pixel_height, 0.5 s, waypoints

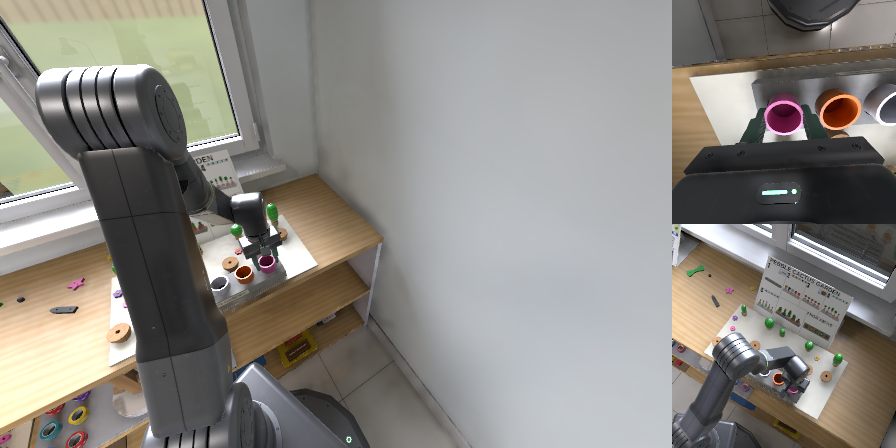R -219 636 498, 0 100 0, -85 0 -53, 49. Base. Camera 701, 0 69 73, 100 0 0

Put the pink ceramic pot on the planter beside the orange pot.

R266262061500500500512
